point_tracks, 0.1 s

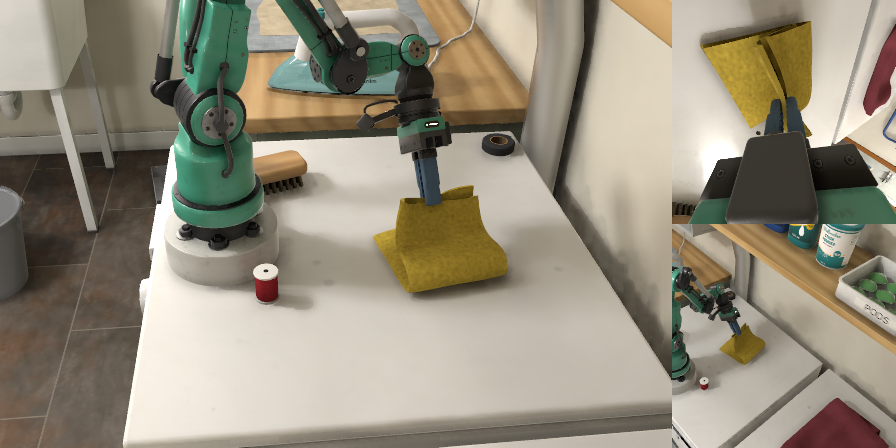R 119 -35 923, 15 99 4, 25 0 -97, 5. Camera 1428, 1 -82 -57
0: (415.1, 100.0, 0.918)
1: (425.8, 195.2, 0.936)
2: (433.2, 194.5, 0.911)

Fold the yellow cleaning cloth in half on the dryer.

0: (405.8, 105.9, 0.955)
1: (418.5, 197.7, 0.964)
2: (425.1, 195.7, 0.940)
